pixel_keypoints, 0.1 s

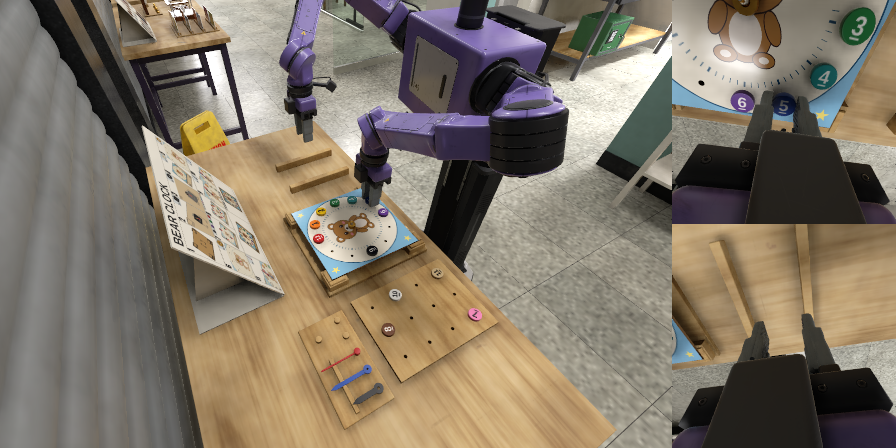R -94 -271 963, 1 69 73, -47 -64 61, 40. L 93 -71 869, 2 69 73, -47 -63 61, 26. Base. Camera 646, -2 -69 -73

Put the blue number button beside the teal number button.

R464306500 L535407503529455499536467506 B500500500
